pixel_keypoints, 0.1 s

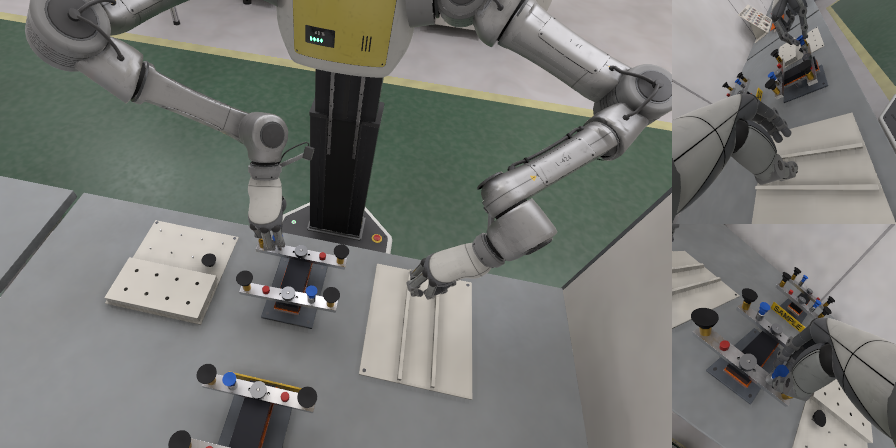R -129 29 874, 0 57 82, -6 82 -56, 13, tips 16 35 134, 27 64 136, 7 64 135, -11 47 60. L 200 130 824, -6 60 80, 98 -11 15, 40, tips 14 -23 134, 26 -79 135, 7 -79 135, -11 -43 71. Base. Camera 860, 5 -60 -80

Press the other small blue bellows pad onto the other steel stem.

R435468501443512496441523504t500522492i497488495m500491496r500500500 L610545500t500500500i500500500m500500500r500500500 B500500500
